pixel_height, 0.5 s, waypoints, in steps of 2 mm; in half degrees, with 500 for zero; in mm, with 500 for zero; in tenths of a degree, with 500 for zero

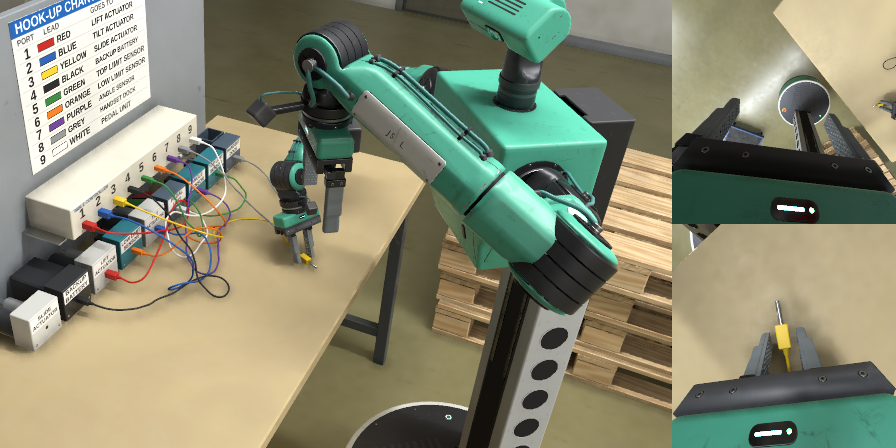R 10 1151 1563, 23 94 -26, -75 0 -67, 32. L 23 564 898, 0 100 0, -25 0 97, 110. Base. Camera 1968, 4 56 83, 100 -8 0

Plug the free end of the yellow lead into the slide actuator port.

R303255408500500500468 L319198702
